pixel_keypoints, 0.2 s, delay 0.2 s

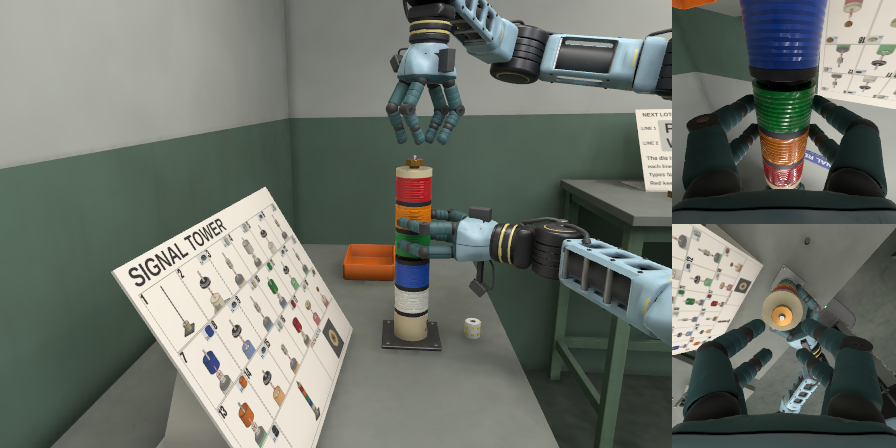R 137 -138 737, -2 97 23, 88 -9 46, 36, tips 19 -27 131, 19 26 131, -19 22 130, -19 -22 129. L 132 9 785, -81 -13 57, -59 22 -78, 52, tips 19 34 130, 19 -34 131, -19 -34 131, -19 34 131. Base. Camera 407, -2 -97 -25

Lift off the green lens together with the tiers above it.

R609214585572312560606328541t500500500i500501500m500505501r500495501 L650502493571492501586481487t500483497i500525493m500525493r500474493 B500500500
